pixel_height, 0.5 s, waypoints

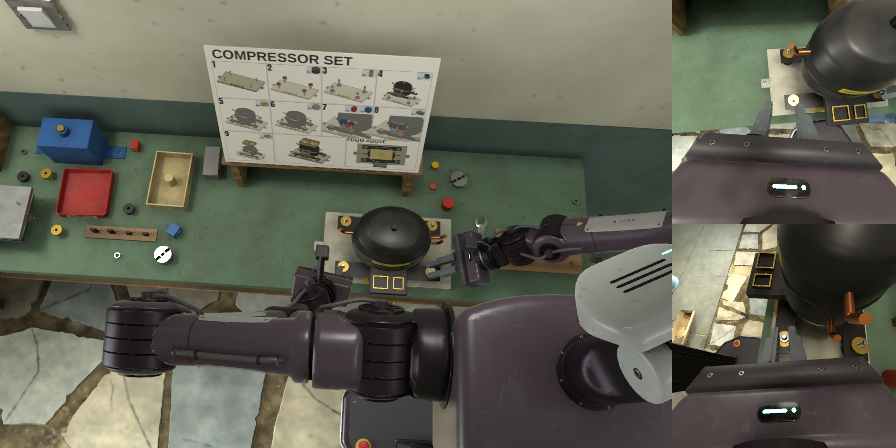R 219 1280 325, -73 68 -7, -10 0 100, 12. L -13 1209 307, 13 82 56, 97 0 -23, 32. Base. Camera 1339, 0 95 32, 100 0 0

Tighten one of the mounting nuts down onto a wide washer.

R432268059500543501498 L328269130 B500500500
